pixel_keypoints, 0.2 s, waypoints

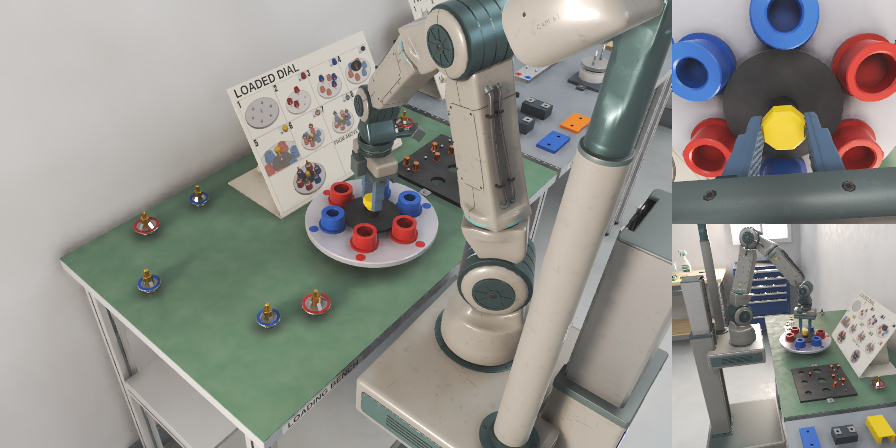R 74 -51 1280, -1 77 64, 40 59 -70, 34. Base. Camera 885, 0 -76 -64

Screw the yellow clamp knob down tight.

R538387501536452499535471502 B500500500
